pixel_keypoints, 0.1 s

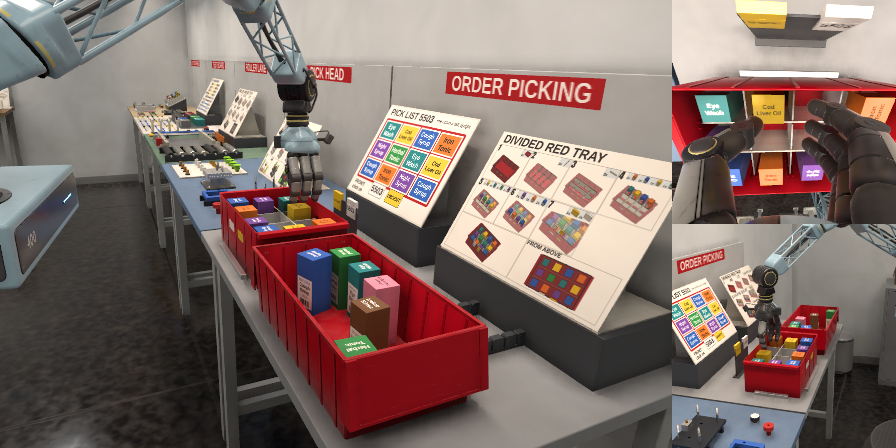R -100 -90 1337, 0 96 28, 39 25 -88, 56, tips 0 -41 176, 30 39 178, 0 38 178, -30 38 178. Base. Camera 508, 2 -95 -31

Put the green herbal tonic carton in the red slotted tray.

R470386452466451452474459456t500505499i500498500m500498499r500498500 B500500500
